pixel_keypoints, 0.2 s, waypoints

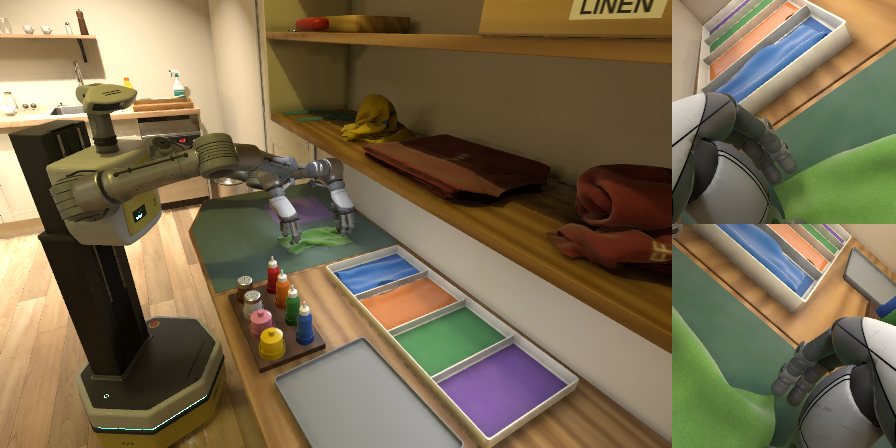R -163 46 1314, -2 89 46, 57 39 -72, 43, tips 14 21 134, 25 80 136, 7 81 135, -11 44 71. L 19 20 1386, -1 89 45, -50 -40 77, 39, tips 14 -23 134, 25 -79 135, 7 -78 135, -11 -44 71. Base. Camera 699, 2 -89 -46

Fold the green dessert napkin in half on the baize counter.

R452473501451514498457523504t500500500i500500500m500500500r500500500 L505465501501504497507512504t500500500i501500500m500500500r500500500 B500500500
